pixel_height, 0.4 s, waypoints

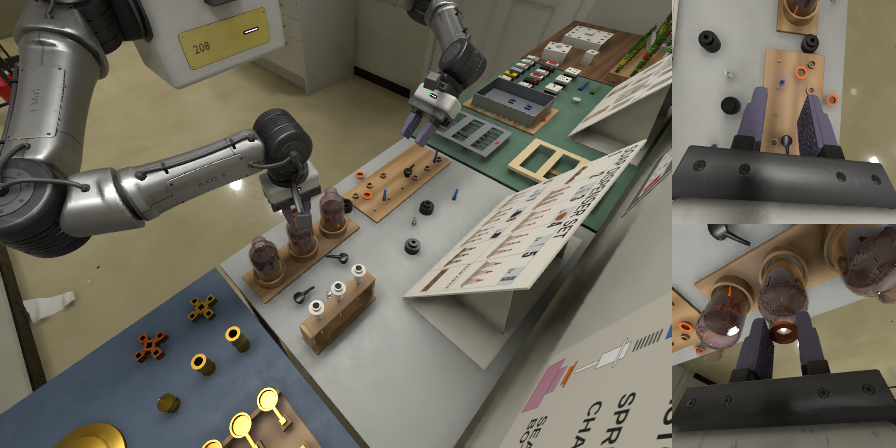R -96 457 403, -2 100 5, -88 0 -48, 25. L 165 426 596, -54 71 -45, -64 0 77, 32. Base. Camera 608, -3 78 63, 100 3 0

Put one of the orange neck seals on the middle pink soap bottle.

R295211147499500500475 L413135182500499500500 B500500500
